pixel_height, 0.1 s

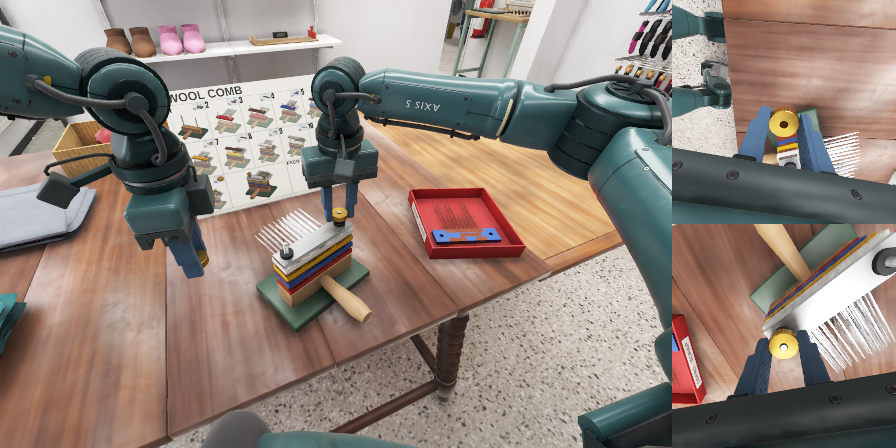R 5 331 415, 0 100 0, -96 0 -29, 28. L -185 293 271, 0 100 0, -23 0 97, 29. Base. Camera 490, 0 65 76, 100 0 0

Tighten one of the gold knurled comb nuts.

R337211159500559500472 L193257197500500500472 B500500500
